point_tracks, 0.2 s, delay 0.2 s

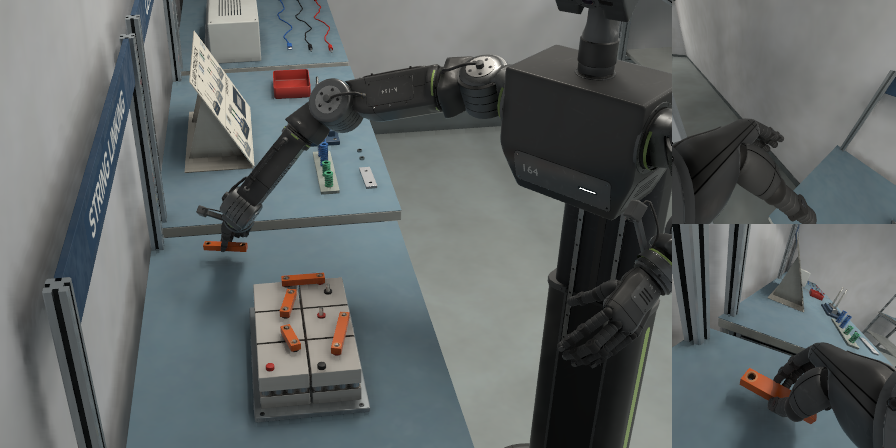R -254 44 2025, -31 77 55, 11 -55 83, 16, tips 13 24 105, 20 52 106, 5 53 105, -8 35 49, -18 35 44. L 311 132 1169, -71 42 57, 31 -54 78, 81, tips 13 10 103, 18 -89 104, 3 -89 105, -11 -90 102, -24 -88 86. Base. Camera 1112, -2 -86 -51
0: (237.3, 201.2, 1.959)
1: (222.6, 246.7, 2.011)
2: (226.0, 237.9, 2.040)
3: (0.013, 0.024, 0.105)
4: (0.020, 0.052, 0.106)
5: (0.005, 0.053, 0.105)
6: (-0.008, 0.035, 0.049)
7: (-0.018, 0.035, 0.044)
10: (652.3, 288.5, 1.100)
11: (573.4, 299.5, 1.208)
12: (565.8, 347.6, 1.129)
13: (0.013, 0.010, 0.103)
14: (0.018, -0.089, 0.104)
15: (0.003, -0.089, 0.105)
16: (-0.011, -0.090, 0.102)
17: (-0.024, -0.088, 0.086)
base: (0.000, 0.000, 0.000)

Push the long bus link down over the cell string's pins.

0: (242.4, 189.2, 1.917)
1: (228.0, 235.7, 1.970)
2: (228.4, 230.5, 1.987)
3: (0.014, 0.027, 0.104)
4: (0.020, 0.052, 0.105)
5: (0.005, 0.051, 0.105)
6: (-0.008, 0.034, 0.052)
7: (-0.017, 0.033, 0.047)
10: (652.3, 288.7, 1.100)
11: (573.4, 299.7, 1.208)
12: (565.8, 347.8, 1.129)
